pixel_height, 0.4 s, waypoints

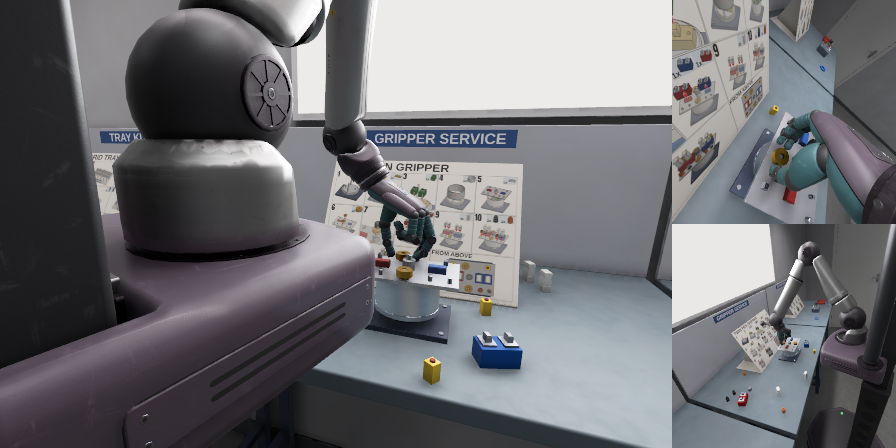R 127 198 625, 0 100 0, 95 0 -31, 32, tips 16 24 125, 24 70 125, 7 70 125, -10 40 66, -21 39 60. Base. Camera 311, 0 23 97, 100 -1 0

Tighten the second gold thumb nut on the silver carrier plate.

R403248116500395500501t500500500i500500500m500500500r500501499l500500500 B500500500
